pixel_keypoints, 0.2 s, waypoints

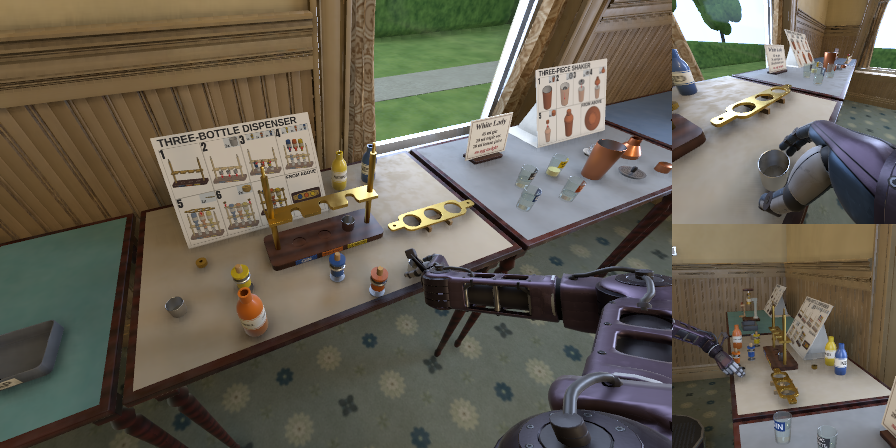R 208 112 747, -35 23 91, 82 -39 42, 56, tips 13 5 105, 20 74 106, 5 74 105, -8 34 56, -18 33 50. Base. Head -23 43. Camera 616, 0 -73 -68

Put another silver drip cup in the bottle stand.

R613556507569574507590554506t500500500i500500500m500501500r500500500l500500499 B500500500
